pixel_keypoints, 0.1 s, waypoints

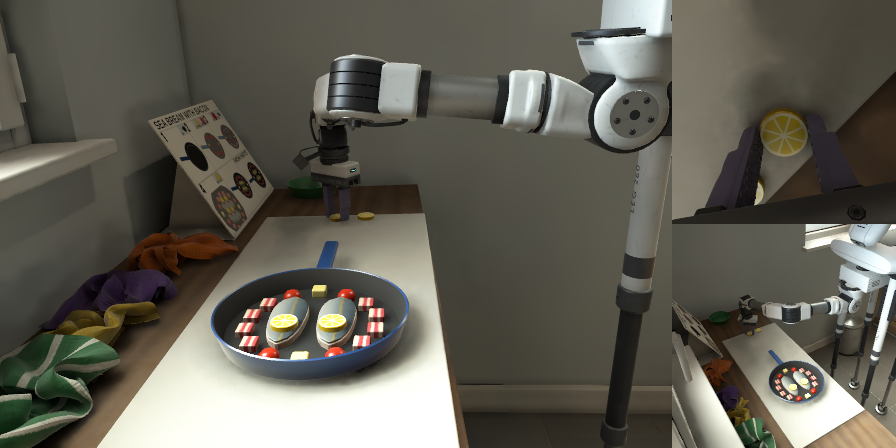R 3 -24 1231, 6 95 31, -70 -19 69, 35. Base. Camera 391, -6 -95 -31

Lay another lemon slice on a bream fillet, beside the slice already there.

R496392488507474490492469487 B500500500
